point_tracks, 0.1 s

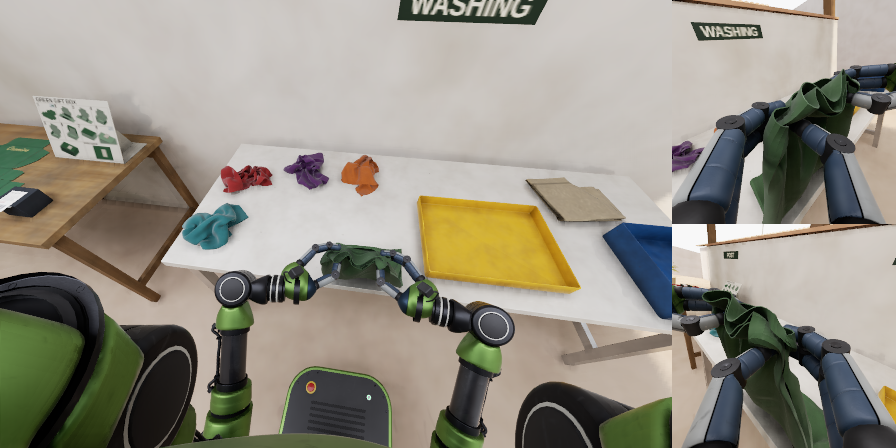R 115 84 555, -56 -68 47, 80 -59 12, 0, tips 0 -9 145, 12 6 147, -12 6 148. L 1 70 565, 77 -54 35, 63 74 -24, 0, tips 0 7 145, 12 -7 147, -12 -10 147. Base. Head 8 52. Camera 790, 0 -62 -79
0: (419.7, 299.7, 0.499)
1: (379.6, 260.6, 0.554)
2: (386.1, 255.6, 0.557)
3: (0.000, -0.009, 0.145)
4: (0.012, 0.006, 0.147)
5: (-0.012, 0.006, 0.148)
10: (294.9, 282.5, 0.523)
11: (338.1, 254.9, 0.563)
12: (333.0, 248.6, 0.568)
13: (0.000, 0.007, 0.145)
14: (0.012, -0.007, 0.147)
15: (-0.012, -0.010, 0.147)
base: (0.000, 0.000, 0.000)
head: (0.140, 0.907)

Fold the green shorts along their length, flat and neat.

0: (420.1, 303.4, 0.506)
1: (379.4, 265.6, 0.562)
2: (385.6, 260.5, 0.565)
3: (0.000, 0.023, 0.124)
4: (0.012, -0.021, 0.132)
5: (-0.012, -0.023, 0.131)
10: (293.4, 286.4, 0.530)
11: (336.9, 260.3, 0.570)
12: (332.0, 253.9, 0.575)
13: (0.000, -0.024, 0.124)
14: (0.012, 0.020, 0.132)
15: (-0.012, 0.018, 0.132)
base: (0.000, 0.000, -0.001)
